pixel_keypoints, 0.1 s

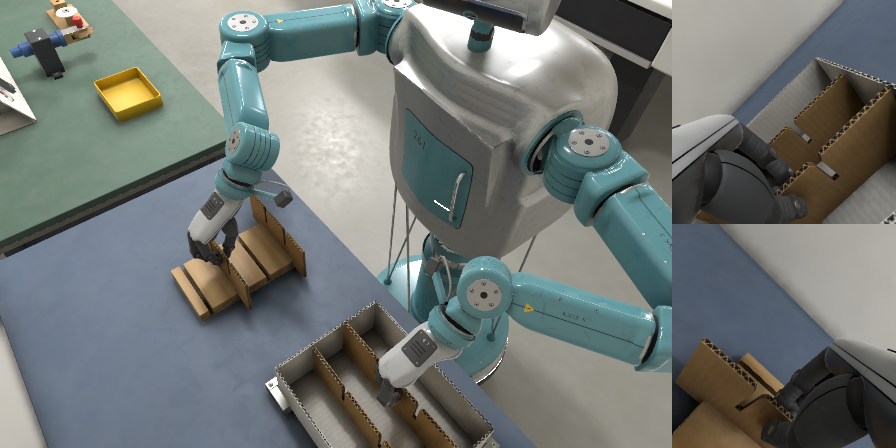R -210 58 916, 0 64 77, -80 46 -39, 2, tips 15 37 124, 21 53 125, 4 54 125. L 89 243 756, -4 66 75, 81 -42 42, 2, tips 16 -37 124, 21 -54 125, 4 -54 125. Base. Camera 811, 0 -64 -77

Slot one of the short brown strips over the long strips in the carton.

R372481500388543499380549501t501510497i500493497m500498499 L566689499562738501553747505t500490497i500506498m500503499 B500500500
